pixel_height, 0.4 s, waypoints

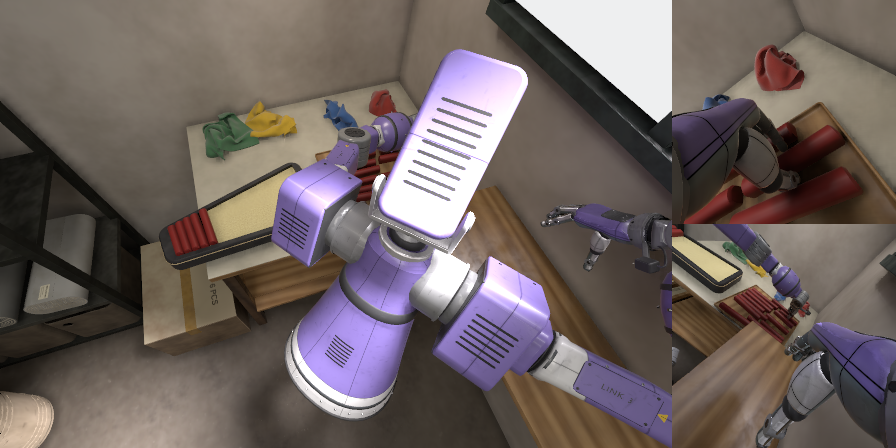R 500 634 325, 0 100 0, -43 0 90, 96, tips 15 -12 123, 21 106 124, 4 106 125, -13 107 122. L 245 977 938, 0 100 0, 34 0 -94, 18, tips 15 -24 125, 15 -70 125, 7 -43 74, -10 -40 66. Base. Camera 1006, 0 86 51, 100 0 0

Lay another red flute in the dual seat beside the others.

R566242372 L396145026500500500494t500493500i500505500m500500500r500500500 B500500500
